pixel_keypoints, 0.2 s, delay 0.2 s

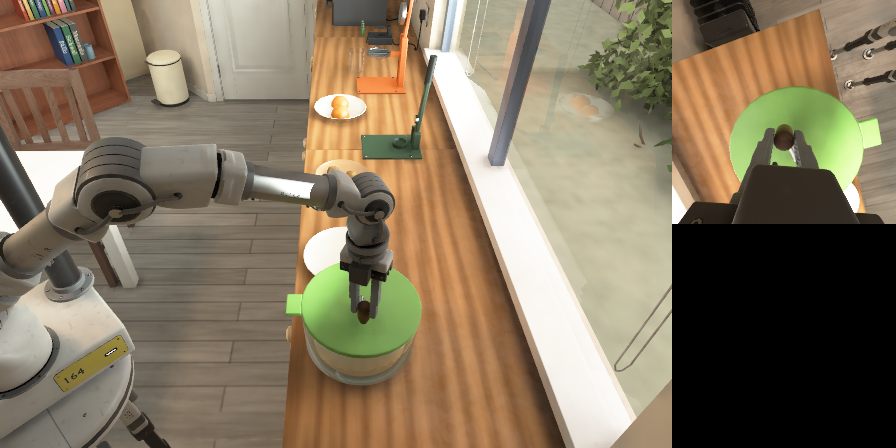R 51 153 855, 1 79 61, -92 -23 31, 25. Camera 1786, 0 -75 -66

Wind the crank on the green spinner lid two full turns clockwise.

R527553507530629510520624501
